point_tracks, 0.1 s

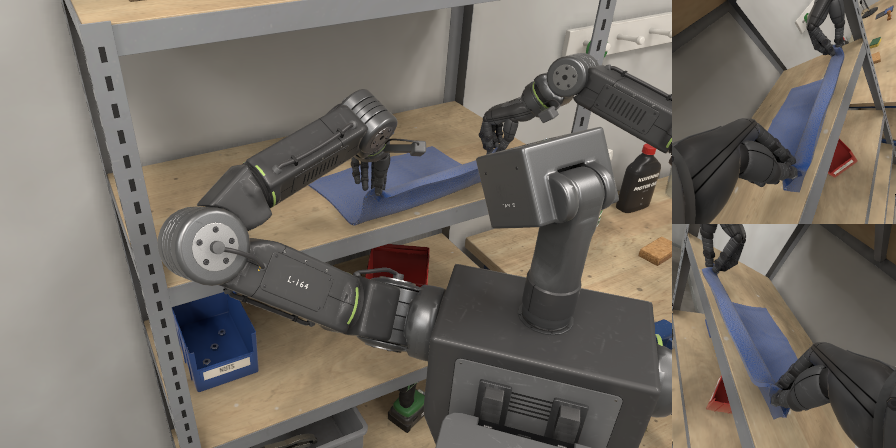R 297 -137 1166, -6 80 59, -85 -36 40, 1, tips 10 30 106, 15 44 106, 3 45 106, -11 38 102, -23 40 92. L 74 -65 1061, 3 79 61, -13 60 -79, 0, tips 13 -33 106, 18 -46 107, 4 -44 107, -10 -38 102, -24 -40 92. Camera 2010, -1 -83 -55
0: (506.8, 91.5, 1.095)
1: (497.6, 152.4, 1.162)
2: (486.9, 148.9, 1.170)
3: (0.010, 0.030, 0.106)
4: (0.015, 0.044, 0.106)
5: (0.003, 0.045, 0.106)
6: (-0.011, 0.038, 0.102)
7: (-0.023, 0.040, 0.092)
10: (378.4, 122.9, 0.989)
11: (377.3, 188.6, 1.054)
12: (378.2, 182.1, 1.069)
13: (0.013, -0.033, 0.106)
14: (0.018, -0.046, 0.107)
15: (0.004, -0.044, 0.107)
16: (-0.010, -0.038, 0.102)
17: (-0.024, -0.040, 0.092)

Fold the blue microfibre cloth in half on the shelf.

0: (489.2, 83.7, 1.132)
1: (478.4, 141.9, 1.203)
2: (469.6, 137.7, 1.212)
3: (0.015, 0.058, 0.094)
4: (0.016, 0.029, 0.100)
5: (0.004, 0.037, 0.102)
7: (-0.024, 0.041, 0.092)
10: (361.0, 111.6, 1.030)
11: (360.7, 175.3, 1.096)
12: (360.6, 169.2, 1.111)
13: (0.015, -0.058, 0.095)
14: (0.016, -0.029, 0.099)
15: (0.004, -0.034, 0.102)
